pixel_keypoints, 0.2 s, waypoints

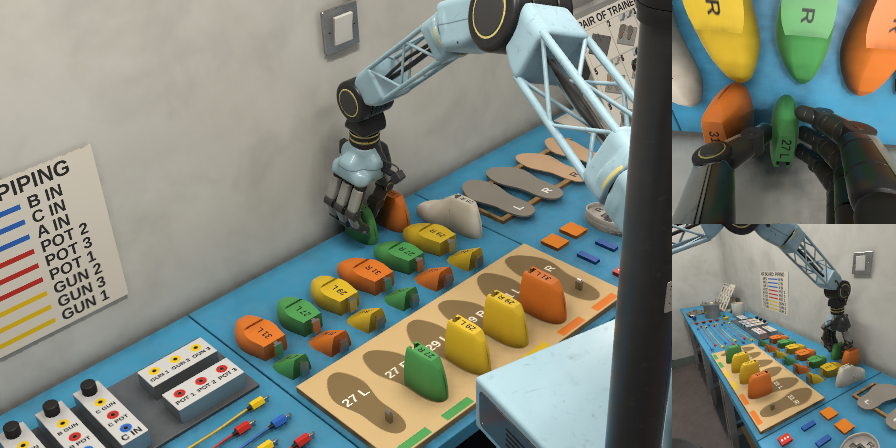R 55 -20 1940, 0 79 61, -74 41 -53, 30, tips 0 -26 175, 30 22 176, 0 27 178, -30 26 177. Camera 1067, -9 -85 -53

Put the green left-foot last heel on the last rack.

R528410499532476497520487501t500519493i500494498m500485496r500487496
